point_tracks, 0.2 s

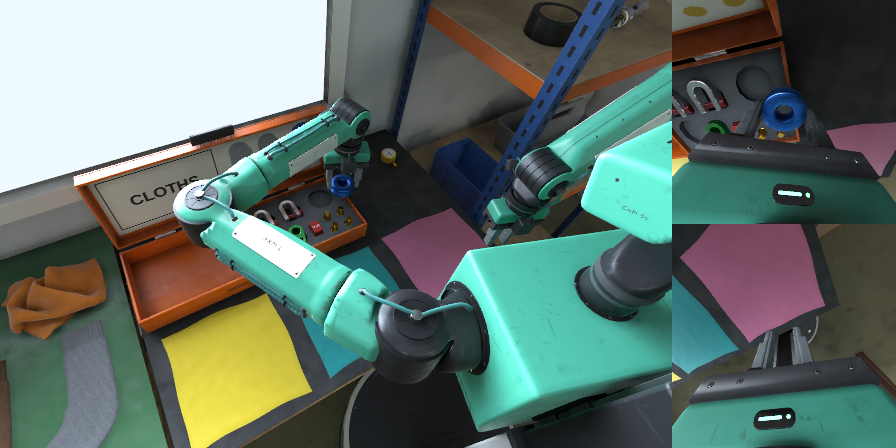R 363 34 845, -6 60 80, 98 -11 16, 27. L 18 -110 994, -6 60 80, 99 -8 14, 62. Base. Camera 842, 6 -60 -80
0: (520.1, 203.9, 0.749)
1: (486.2, 239.1, 0.841)
2: (505.2, 236.7, 0.849)
10: (345.7, 147.3, 0.898)
11: (356.9, 180.7, 0.999)
12: (326.7, 182.7, 0.988)
base: (0.000, 0.000, 0.000)

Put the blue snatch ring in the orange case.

0: (520.2, 203.9, 0.750)
1: (486.3, 239.2, 0.842)
2: (505.3, 236.7, 0.849)
10: (331.4, 147.5, 0.900)
11: (342.4, 179.4, 1.004)
12: (315.5, 184.2, 0.988)
